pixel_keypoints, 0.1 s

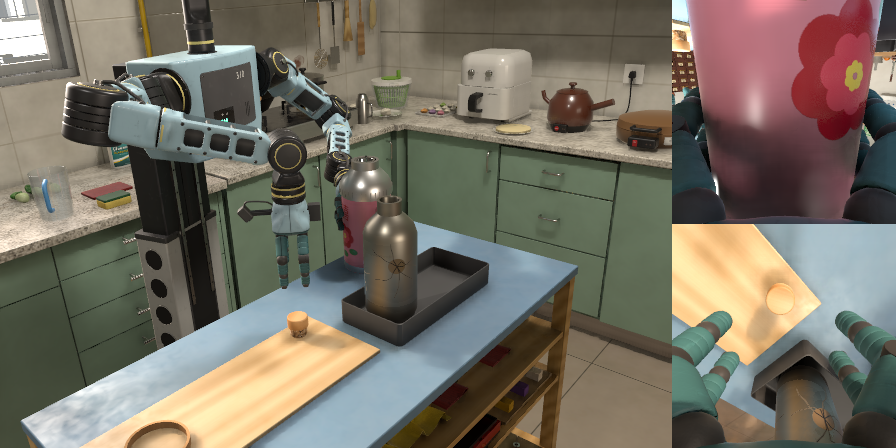R -75 80 1085, 5 92 39, -7 -38 92, 78, tips 19 -47 131, 19 47 131, -19 47 131, -19 -47 131. L 70 -20 1375, 29 57 -76, 96 -15 25, 106, tips 18 61 131, 19 -62 131, -19 -64 130, -19 63 131. Base. Camera 627, -5 -92 -38

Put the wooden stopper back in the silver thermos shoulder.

R453508512458618508458578512i500500500m500501500r500500500 L513445500551480499506491501t499467503i501538503m501547503r501466504
